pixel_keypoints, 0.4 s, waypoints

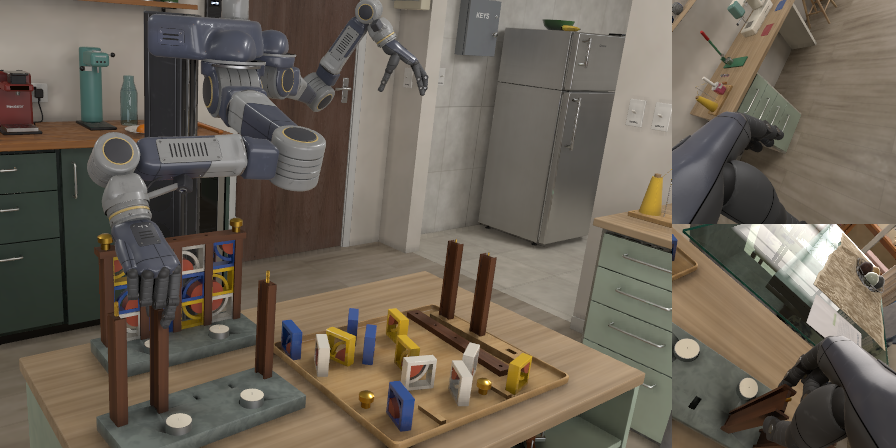R -259 131 978, -7 96 28, 65 26 -71, 16, tips 15 25 124, 15 67 126, 7 45 63, -10 42 57, -21 38 55. L 188 -383 1904, -8 96 28, -99 -10 6, 96, tips 15 12 123, 21 -106 124, 4 -106 125, -13 -107 122, -28 -104 102. Base. Camera 604, 7 -96 -28

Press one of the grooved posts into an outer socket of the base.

R323517500316625505331643495t500491500i500511500m500500506r500499504l500500502 L569234500t500500500 B500500500
